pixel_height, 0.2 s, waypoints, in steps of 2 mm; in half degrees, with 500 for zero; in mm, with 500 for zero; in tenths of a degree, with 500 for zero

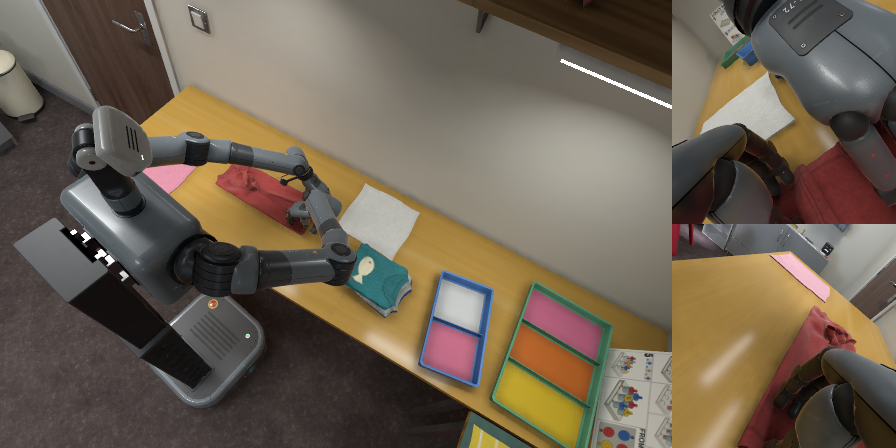R -2 1273 728, 0 100 0, -87 0 49, 32, tips 17 23 124, 26 71 125, 6 71 125, -15 71 121. L 60 1272 827, 0 100 0, -89 0 45, 31, tips 17 -23 123, 26 -71 125, 6 -71 124, -15 -71 121. Base. Camera 2115, 10 86 50, 99 -11 0

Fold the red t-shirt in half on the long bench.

R297224417500500500491t500508498i500496499m500498499r501494500 L314204417500500500493t500494499i500503499m500502500r500505500 B500500500
